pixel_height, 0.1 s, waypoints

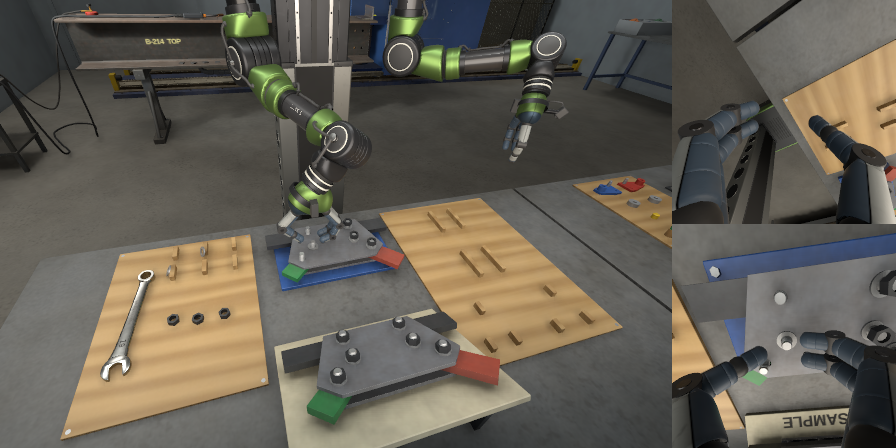R -38 483 528, 1 100 0, 97 -1 26, 32, tips 0 -25 129, 12 24 131, -12 24 131. L 492 374 791, 0 100 1, -31 0 -95, 55, tips 0 37 146, 12 -35 146, -12 -36 146. Base. Camera 537, 2 63 77, 100 -4 0

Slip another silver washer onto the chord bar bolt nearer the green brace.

R257232078494596486500t500501500i500500500m500500501 L511150164500500500501i500500500m500500500 B500500500
